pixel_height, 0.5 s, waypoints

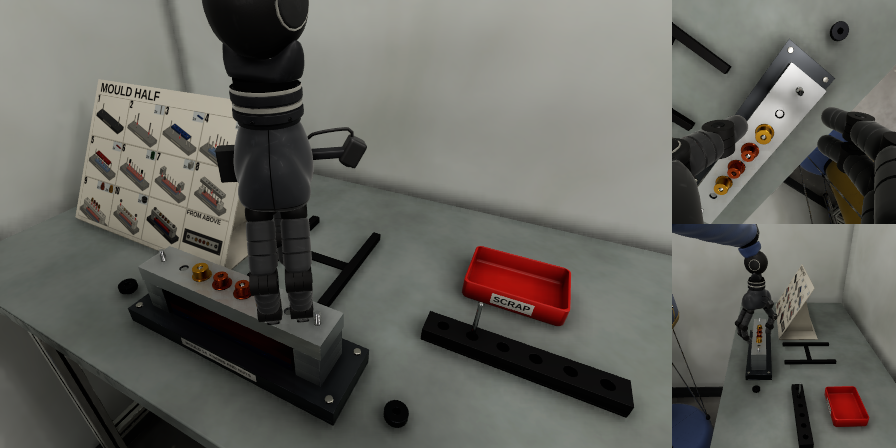R -57 276 324, 1 100 0, 11 0 -99, 71, tips 0 -47 177, 15 46 178, -15 46 178. Base. Camera 435, 0 54 84, 100 1 0

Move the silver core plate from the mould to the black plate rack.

R225253154501569501501t500500500i500500500m500500500 B500500500
